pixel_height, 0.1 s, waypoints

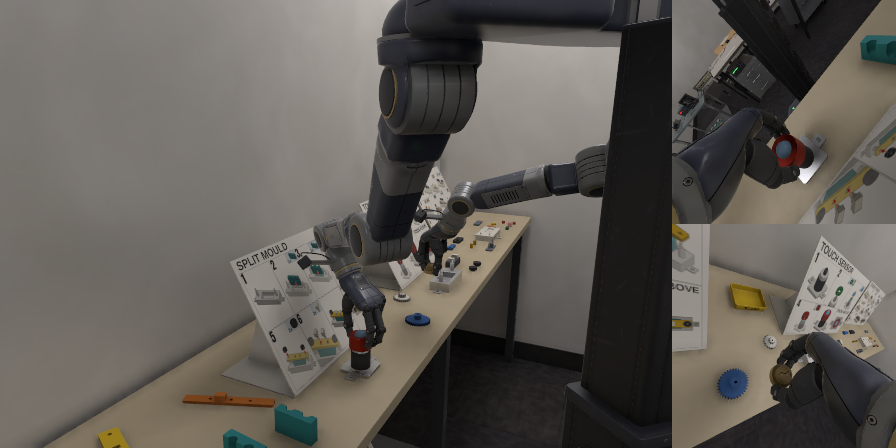R 252 438 1310, 0 100 0, -33 0 94, 32, tips 15 23 124, 24 69 125, 6 70 125, -10 43 56, -22 42 51. L 52 503 1034, 0 100 0, -66 0 75, 48, tips 16 -15 124, 24 -78 125, 7 -78 125, -10 -43 56, -22 -42 51. Base. Camera 580, 0 23 97, 100 0 0

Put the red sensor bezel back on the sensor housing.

R430267142500500500486t501516496i499490498m501492498r500499501l501500500 L360337075500500500510t500507500i500494500m500494500r500501501l500500500 B500500500
